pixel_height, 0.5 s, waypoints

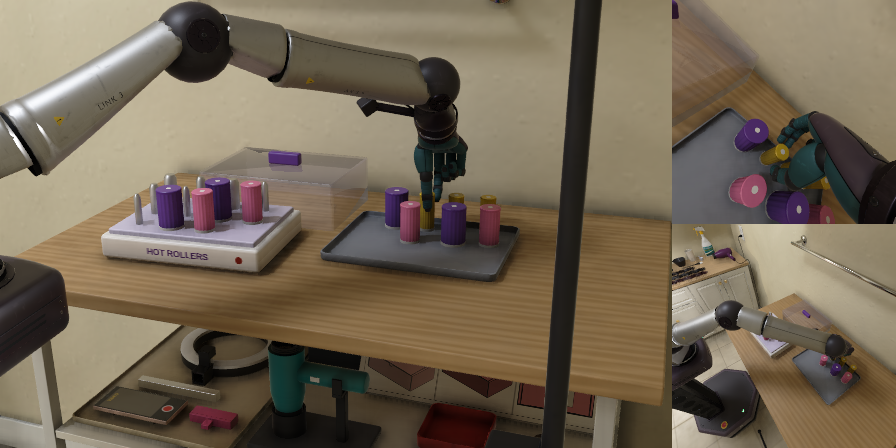R 145 430 1315, 0 100 0, 23 0 97, 35, tips 15 22 124, 24 72 125, 6 72 125, -10 40 66, -21 39 60. Base. Camera 488, -1 34 94, 100 2 0

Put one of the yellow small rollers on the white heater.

R429197058500500500490t500505500i500494500m500495500r500500500l501500500 B500500500
